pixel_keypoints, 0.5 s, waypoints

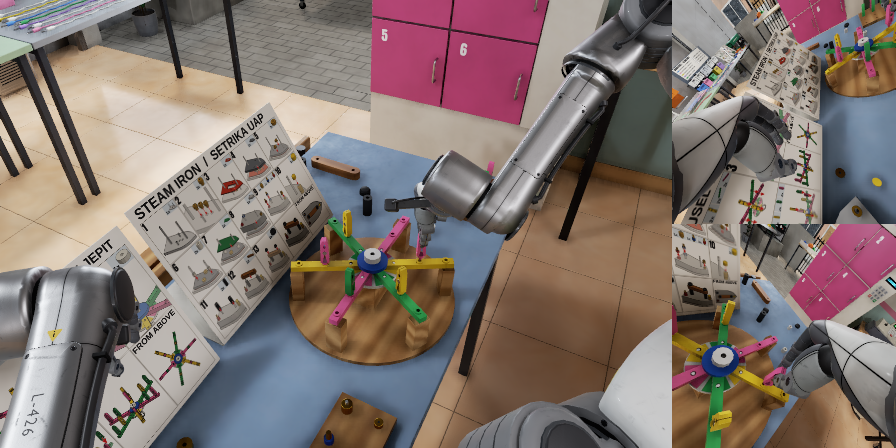R 159 19 951, 3 73 68, 4 -68 73, 0, tips 17 39 134, 18 61 135, 7 49 68, -11 46 60. L -276 162 676, 2 75 66, 7 65 -75, 32, tips 15 -27 134, 25 -75 135, 7 -75 135, -11 -44 71. Base. Camera 804, -2 -76 -66

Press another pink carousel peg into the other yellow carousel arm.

R592440504587522504586511503t503527488i505473487m500500500r500499501 L256593500281710503290664498t500501500i500501500m500500500r500500500 B500500500
